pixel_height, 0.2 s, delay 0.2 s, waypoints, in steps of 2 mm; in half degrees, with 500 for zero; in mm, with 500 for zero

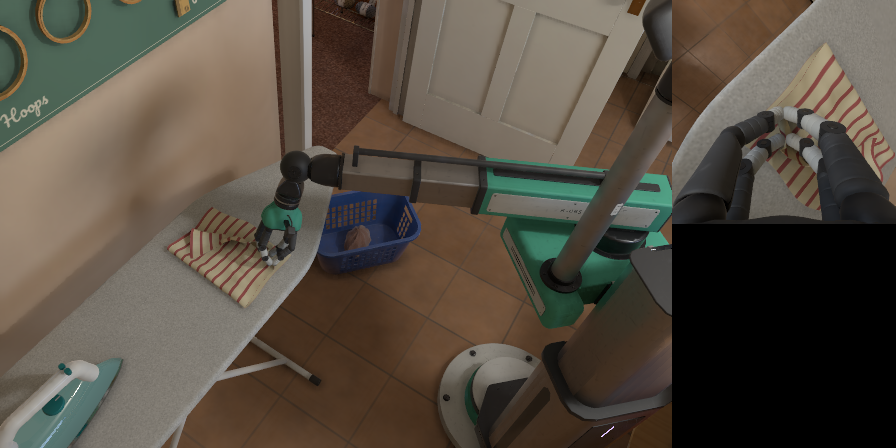R -121 1143 787, -26 90 -36, -92 -34 -18, 0, tips 19 -6 147, 18 5 148, -18 9 148, -18 -7 148. Camera 2054, 3 79 61, 100 -3 0

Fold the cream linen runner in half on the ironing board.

R273254455500500499500t500509496i500486494m500485493r500514494
